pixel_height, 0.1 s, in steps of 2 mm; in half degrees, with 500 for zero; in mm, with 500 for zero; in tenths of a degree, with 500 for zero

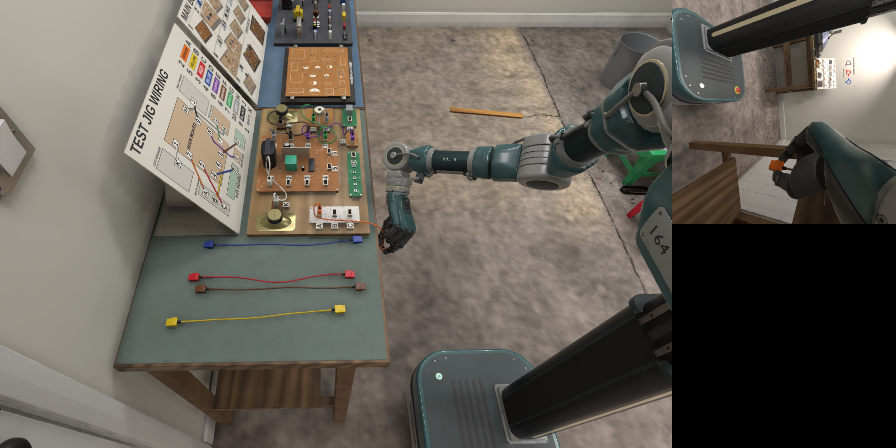R 135 862 533, -52 76 -39, 54 -6 -84, 3, tips 15 34 124, 16 60 125, 6 45 63, -10 42 56, -22 42 51. Base. Camera 1550, 1 82 57, 100 -1 0

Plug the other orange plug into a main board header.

R386243349500500500497t501514496i502487496m500500500r500499500l501499500
